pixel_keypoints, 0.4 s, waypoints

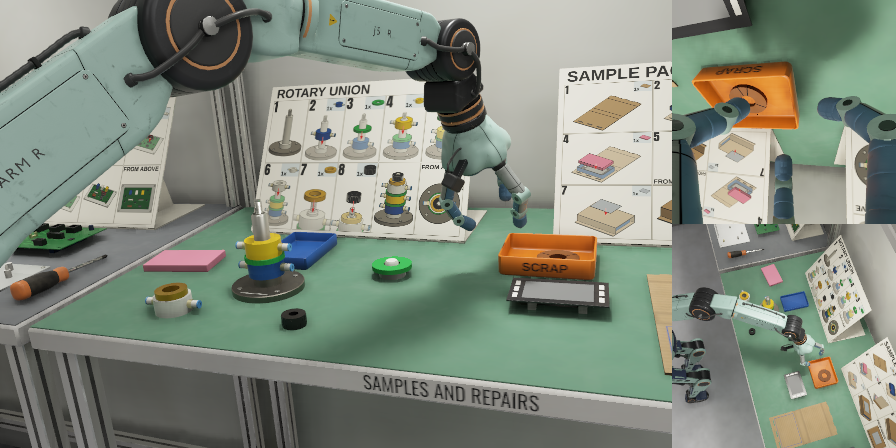R 230 -19 897, 40 77 49, -49 -27 83, 67, tips 0 -42 146, 36 21 147, -36 20 146. Camera 352, -9 -95 -28

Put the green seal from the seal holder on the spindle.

R558387560586512539547498528t500500500i500500500m500500500
